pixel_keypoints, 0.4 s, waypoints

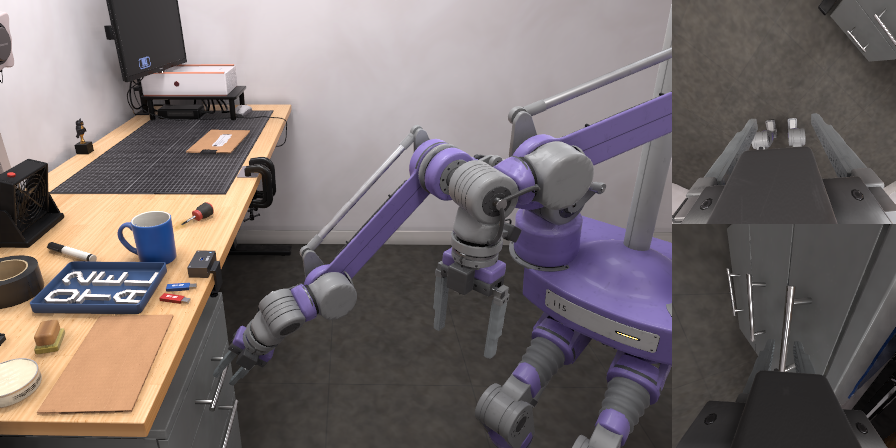R -232 320 1070, -55 65 53, -82 -52 -23, 28. L 197 170 776, 1 90 44, -69 -32 65, 80. Camera 801, -1 -90 -44

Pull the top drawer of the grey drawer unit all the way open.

R410690515390737512380729516 L635564500
